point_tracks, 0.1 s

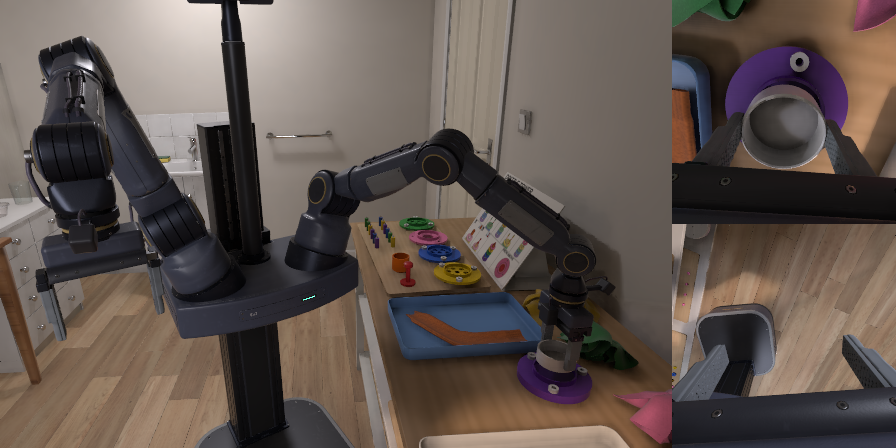R -304 125 594, 3 94 34, -87 19 -46, 110. L 467 270 923, 2 94 34, 11 33 -94, 75. Base. Camera 1410, -3 -94 -34
0: (91.8, 232.7, 0.554)
1: (161.1, 301.9, 0.624)
2: (55.2, 329.5, 0.565)
10: (565.2, 300.8, 0.882)
11: (570.3, 365.3, 0.878)
12: (544.1, 338.0, 0.967)
base: (0.000, 0.000, 0.000)

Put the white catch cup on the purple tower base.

0: (91.8, 232.7, 0.554)
1: (161.1, 302.0, 0.624)
2: (55.3, 329.6, 0.565)
10: (565.4, 302.4, 0.879)
11: (569.0, 365.6, 0.880)
12: (545.4, 340.9, 0.959)
